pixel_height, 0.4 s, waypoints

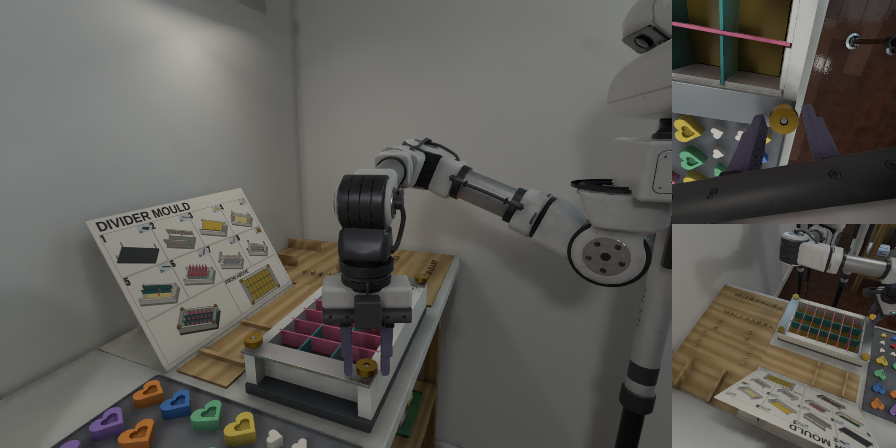R 34 305 438, 0 100 0, 100 0 -3, 38. Base. Camera 397, -1 24 97, 100 3 0

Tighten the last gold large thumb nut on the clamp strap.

R366363092500448500500
